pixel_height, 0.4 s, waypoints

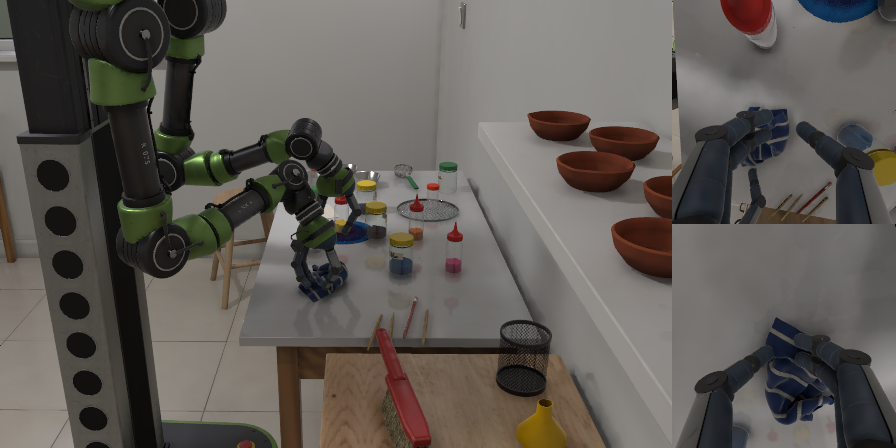R -48 693 1392, 0 100 0, -89 0 46, 23, tips 0 -20 145, 12 19 146, -12 19 147. L -6 631 1544, 0 100 -1, 98 0 19, 25, tips 0 22 146, 12 -21 147, -12 -20 146. Base. Camera 728, 0 37 93, 100 1 0

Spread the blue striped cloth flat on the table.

R318288016500504500501t500500500i500500500m500501500 L335228097500500500501t500500500i500500500m500499500 B500500500
